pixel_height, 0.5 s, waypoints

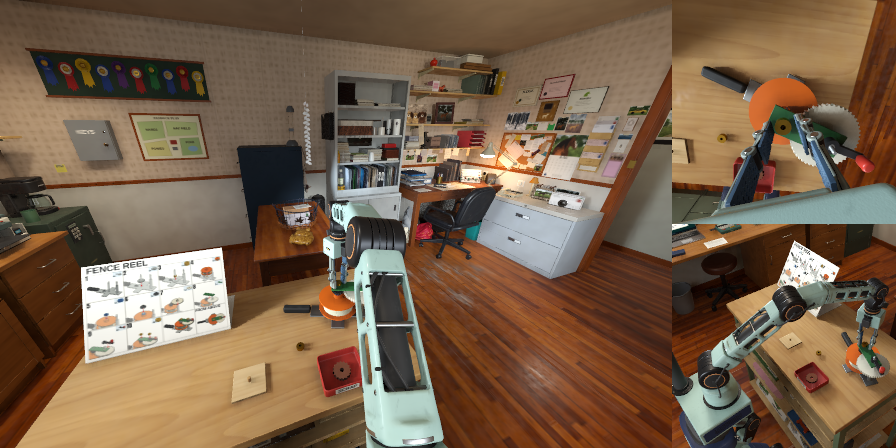R 9 527 699, 0 100 0, 77 0 64, 38. Camera 683, 0 39 92, 100 0 0

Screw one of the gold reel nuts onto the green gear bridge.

R337279157499404499500
